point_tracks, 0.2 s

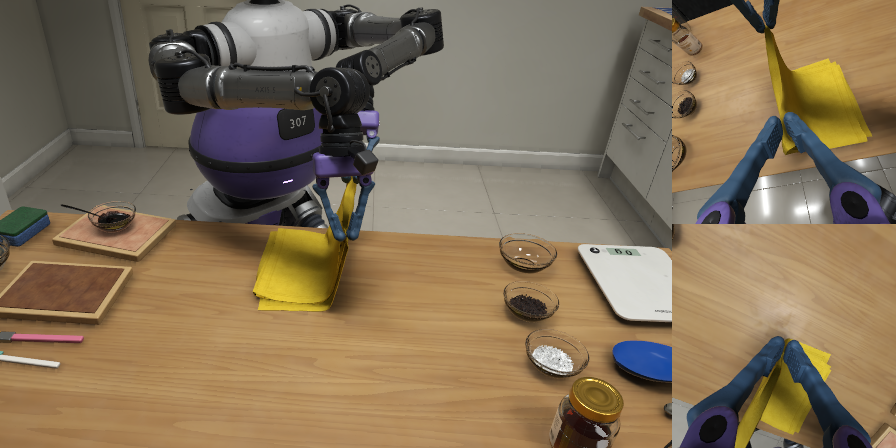R 15 12 830, 4 97 22, -99 7 -11, 2. L 29 -90 992, -7 97 -22, -100 -6 5, 3. Camera 1356, 2 -85 -53
0: (341.5, 152.4, 0.804)
1: (351.8, 230.0, 0.831)
2: (337.4, 231.1, 0.829)
10: (354.9, 113.8, 1.019)
11: (344.7, 173.9, 0.992)
12: (357.2, 174.6, 0.991)

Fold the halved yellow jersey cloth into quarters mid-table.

0: (357.4, 170.6, 0.826)
1: (370.7, 246.2, 0.847)
2: (355.4, 248.0, 0.843)
10: (369.8, 129.2, 1.035)
11: (359.7, 188.4, 1.007)
12: (373.3, 189.1, 1.006)
